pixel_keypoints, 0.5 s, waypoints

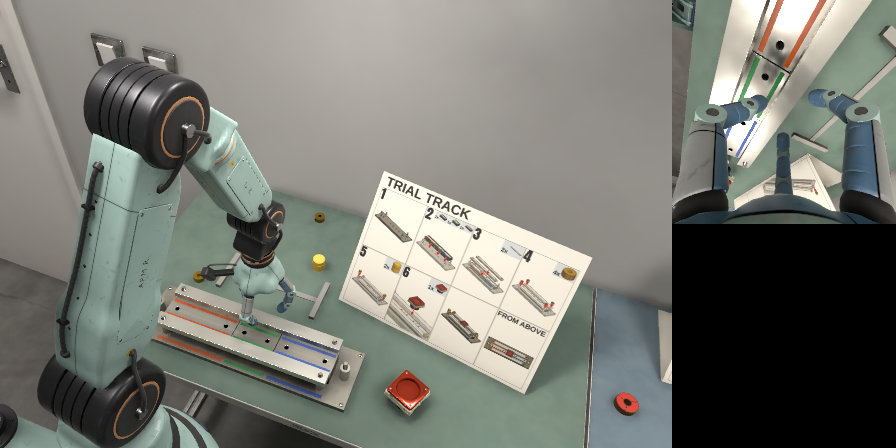R -150 166 1124, -7 71 70, 34 -64 69, 58, tips 0 -30 146, 35 19 147, -36 19 147. Base. Camera 1011, 6 -70 -71

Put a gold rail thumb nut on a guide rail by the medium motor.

R427543501420624504436585500t500502501i500499500m500499500 B500500500
